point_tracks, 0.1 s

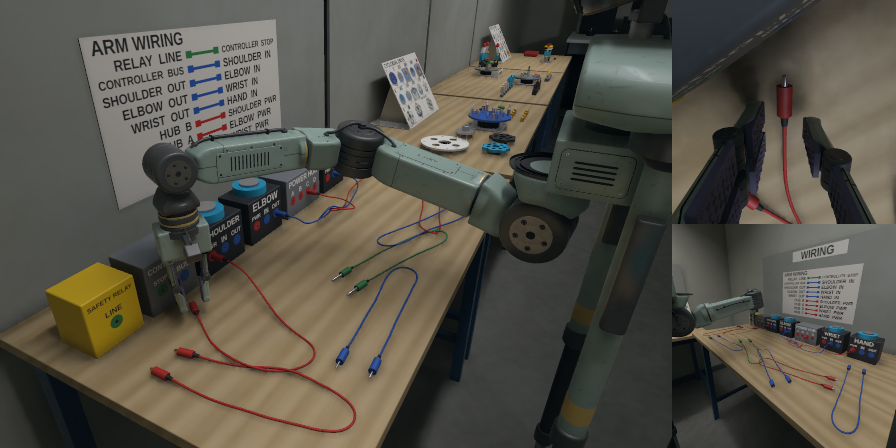R -262 129 838, 0 89 46, 87 -23 43, 30. Base. Camera 547, 0 -89 -46
0: (181.5, 236.3, 0.783)
1: (177.9, 297.8, 0.827)
2: (205.2, 289.8, 0.848)
base: (0.000, 0.000, 0.000)

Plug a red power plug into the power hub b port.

0: (182.8, 247.5, 0.793)
1: (179.0, 307.7, 0.837)
2: (206.0, 299.6, 0.859)
